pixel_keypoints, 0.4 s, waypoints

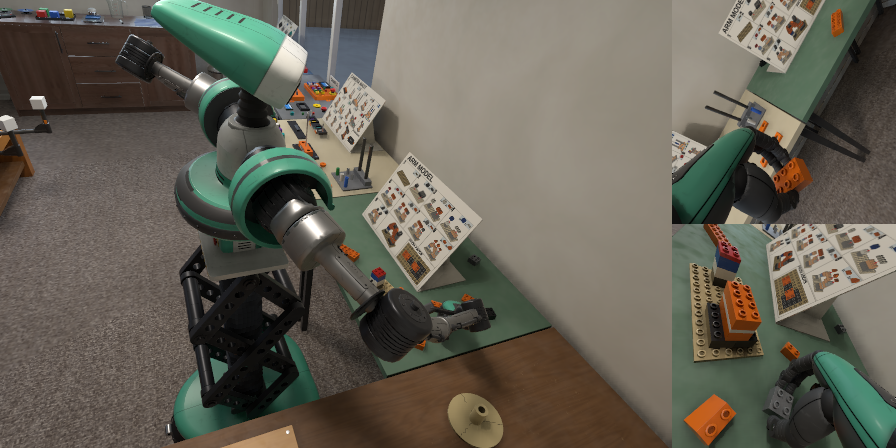R 302 300 1093, -11 79 60, 15 -59 80, 33, tips 15 22 124, 24 69 125, 6 70 125, -9 40 65, -22 39 60. L -303 -218 1470, -14 64 76, -99 -11 -9, 26, tips 14 -25 124, 23 -66 125, 6 -66 125, -10 -43 56, -22 -42 51. Base. Camera 884, 11 -79 -60

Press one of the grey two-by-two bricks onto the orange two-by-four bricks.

R617614500605664507604650493t501515496i499491498m500492498r500501499l501500498 L419376500416412500424414500t504469489i499515495m500516493r500500500l501501501 B500500500
